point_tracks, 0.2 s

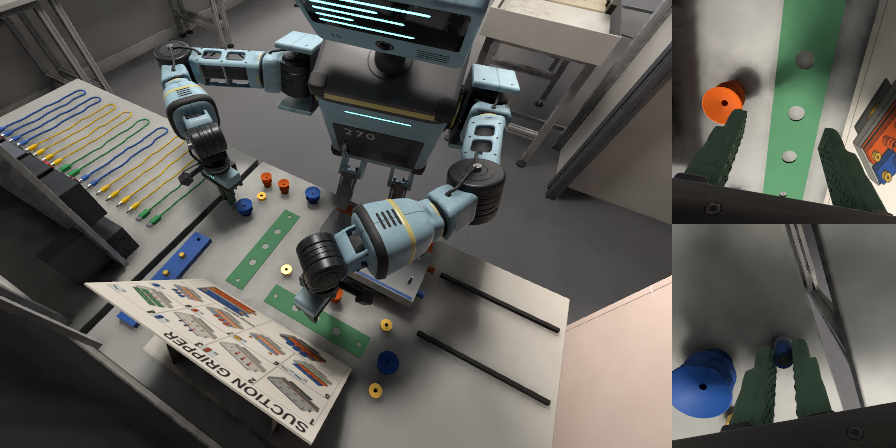R -311 -77 900, -4 58 82, -81 -50 31, 14. L -29 178 676, -3 57 82, -58 66 -48, 57. Base. Camera 729, 3 -58 -82
0: (216.8, 166.7, 0.802)
1: (232.1, 199.5, 0.895)
2: (223.8, 193.8, 0.905)
10: (321.1, 281.8, 0.577)
11: (310.7, 318.8, 0.658)
12: (332.0, 290.9, 0.695)
base: (0.000, 0.000, 0.000)

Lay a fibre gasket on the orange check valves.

0: (216.8, 166.6, 0.802)
1: (231.3, 198.8, 0.896)
2: (224.7, 194.4, 0.904)
10: (315.5, 285.5, 0.577)
11: (306.6, 323.2, 0.656)
12: (325.7, 293.5, 0.695)
